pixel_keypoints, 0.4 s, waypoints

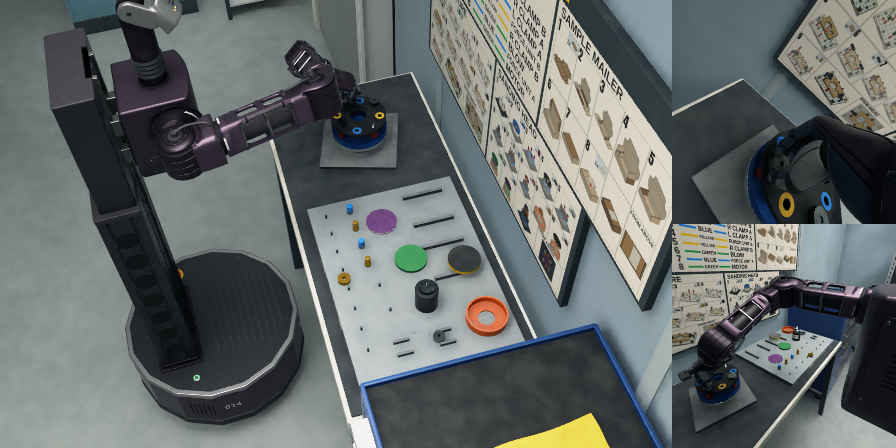R 19 -323 2123, 6 61 79, 98 -20 8, 17, tips 12 24 105, 20 53 105, 4 54 105, -8 34 49, -18 33 44. Base. Camera 1577, -7 -62 -78

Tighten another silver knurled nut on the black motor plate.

R504260500502312502510315497t502519494i498490497m500494498r500501499l500501499 B500500500
